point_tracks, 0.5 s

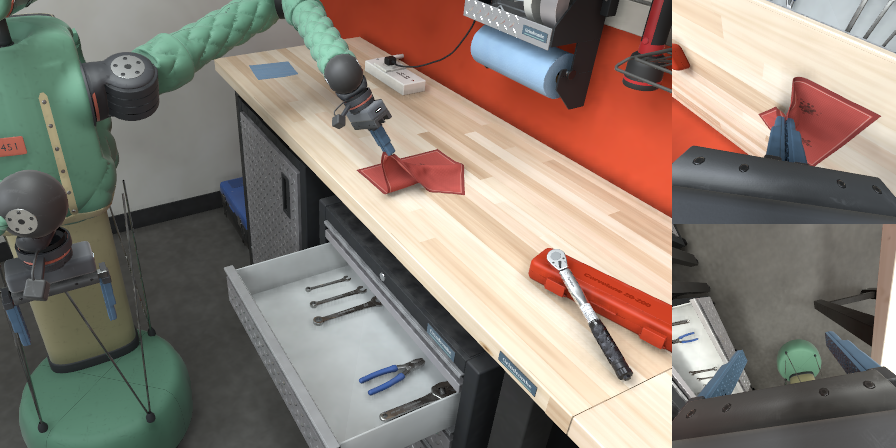R -396 146 910, -1 83 56, -89 25 -38, 110. L 125 -178 1467, 52 78 34, -45 -9 89, 2. Camera 1139, 1 -83 -56
0: (47.5, 257.4, 0.842)
1: (113.1, 308.6, 0.935)
2: (20.4, 335.6, 0.885)
10: (362.1, 105.9, 1.426)
11: (384.9, 148.6, 1.477)
12: (389.7, 148.5, 1.457)

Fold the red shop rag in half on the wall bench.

0: (48.0, 257.3, 0.842)
1: (113.5, 308.5, 0.935)
2: (20.8, 335.6, 0.885)
10: (354.7, 109.1, 1.470)
11: (378.2, 151.2, 1.512)
12: (382.4, 150.6, 1.493)
